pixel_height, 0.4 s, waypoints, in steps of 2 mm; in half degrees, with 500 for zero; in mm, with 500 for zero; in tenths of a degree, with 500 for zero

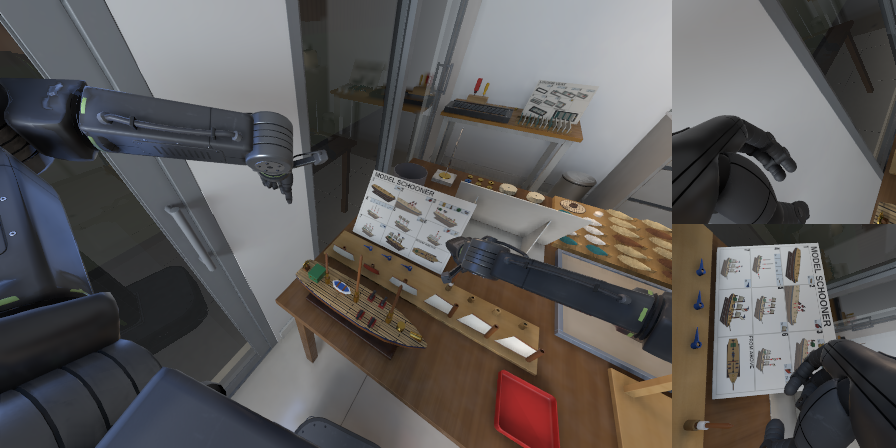R 345 519 387, 42 90 11, -15 -5 99, 14, tips 14 21 91, 14 59 92, 5 37 63, -8 34 55, -18 33 50. L -114 313 426, 4 100 8, 37 6 -93, 26, tips 12 -21 104, 19 -59 106, 6 -59 105, -8 -34 55, -18 -33 50. Base. Camera 1515, 0 69 72, 100 0 0

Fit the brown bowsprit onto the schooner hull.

R468266443506509468501t500500500m500500499l500500500 L286193601500500500500t500500500r500500499l500500500 B500500500
